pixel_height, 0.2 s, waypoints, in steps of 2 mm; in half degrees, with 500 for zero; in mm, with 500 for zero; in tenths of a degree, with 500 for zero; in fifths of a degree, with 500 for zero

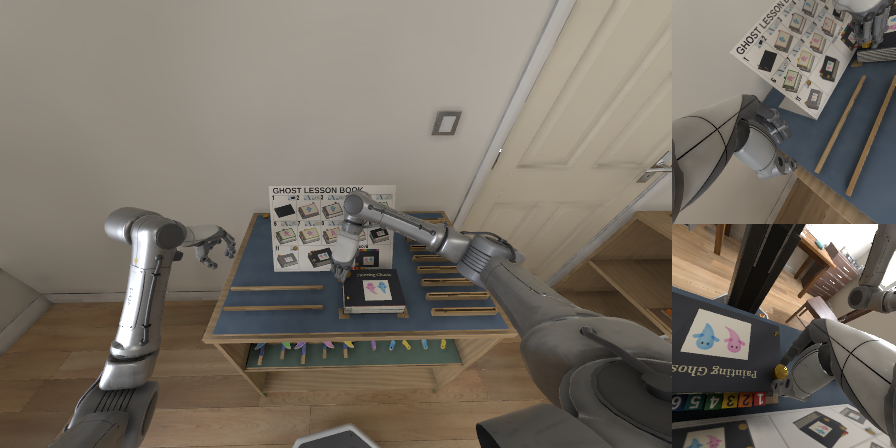R 34 598 433, -1 100 6, -43 5 -90, 15, tips 15 29 135, 16 73 137, 7 47 80, -11 43 71. L -334 511 420, 0 100 0, -51 0 -86, 33, tips 15 -26 134, 26 -75 135, 7 -75 136, -11 -43 71. Base. Head -12 41. Camera 1464, 0 67 75, 100 0 0

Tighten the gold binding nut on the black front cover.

R345273433500501500486t500500499i502484498m500500500r500500500 L221258477500500500501t500500500i500500500m500500500r500500500 B500500500
